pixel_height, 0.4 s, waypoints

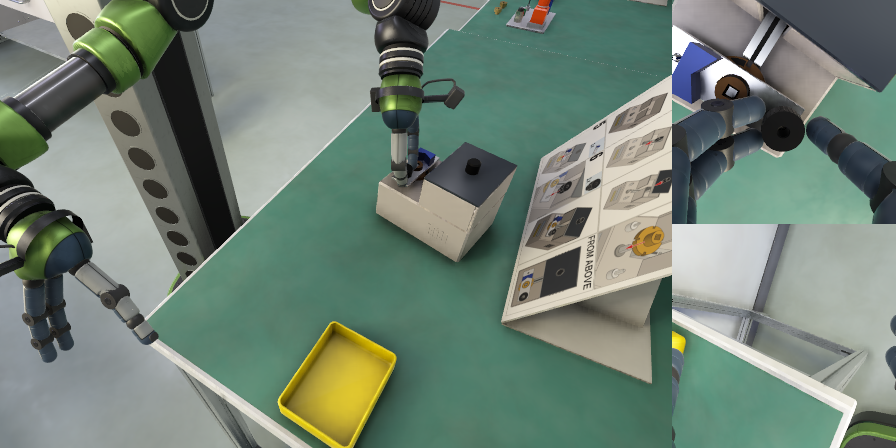R -274 427 211, 31 80 -51, -91 41 9, 126, tips 0 -75 146, 12 74 147, -12 74 147. L 108 408 493, 15 98 -11, -23 -7 -97, 26, tips 0 23 146, 12 -20 146, -12 -20 146. Base. Camera 522, 0 74 67, 100 0 0

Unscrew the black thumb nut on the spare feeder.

R096337095500500500500 L402167115514607488502t500501499i500499500m500499500 B500500500
